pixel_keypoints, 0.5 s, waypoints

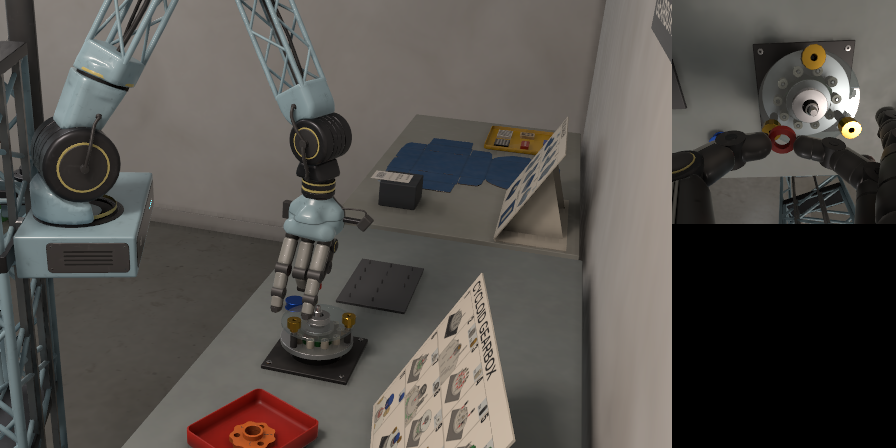R -41 110 1499, -6 92 38, -36 34 -87, 20, tips 0 -24 159, 30 102 174, 0 19 160, -30 95 176. Camera 792, 5 -93 -37

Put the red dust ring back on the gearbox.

R485520478484607475480617483t500511494i500498501m500484492r500499500
